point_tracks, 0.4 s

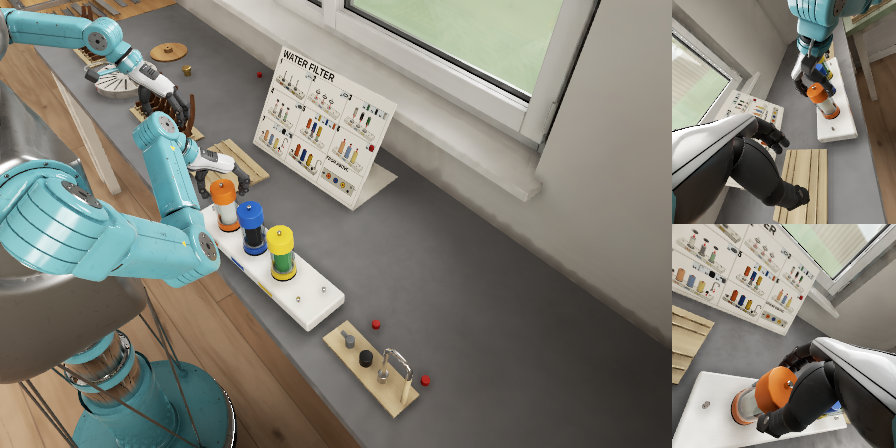R -265 -78 1168, 0 68 73, 98 -16 15, 69, tips 15 4 124, 24 87 126, 7 88 126. L -418 -261 1222, 0 68 73, -98 -13 12, 62, tips 15 -8 125, 24 -85 126, 6 -85 126. Base. Camera 948, 0 -68 -73
0: (213.6, 150.0, 1.080)
1: (203.6, 192.8, 1.161)
2: (241.5, 187.4, 1.174)
3: (0.015, 0.004, 0.124)
4: (0.024, 0.087, 0.126)
5: (0.007, 0.088, 0.126)
10: (152.4, 73.4, 1.134)
11: (149.9, 115.5, 1.227)
12: (181.4, 119.0, 1.217)
13: (0.015, -0.008, 0.125)
14: (0.024, -0.085, 0.126)
15: (0.006, -0.085, 0.126)
base: (0.000, 0.000, 0.000)

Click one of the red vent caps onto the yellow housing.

0: (213.4, 149.2, 1.078)
1: (201.3, 192.7, 1.158)
2: (243.4, 186.2, 1.174)
3: (0.015, 0.000, 0.124)
4: (0.024, 0.093, 0.125)
5: (0.007, 0.094, 0.125)
14: (0.024, -0.086, 0.126)
15: (0.006, -0.086, 0.126)
